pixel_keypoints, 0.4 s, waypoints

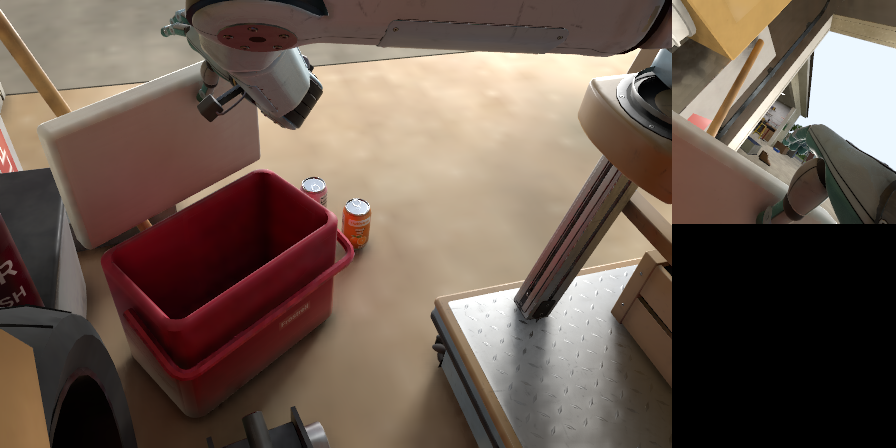R -242 -262 944, -59 5 81, -40 -88 -24, 96, tips 16 -12 122, 21 100 125, 4 100 126, -13 101 121, -28 104 102. Camera 988, 4 -73 -69

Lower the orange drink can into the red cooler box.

R379223502t499500501i500499500m500500500r500500500l500499501
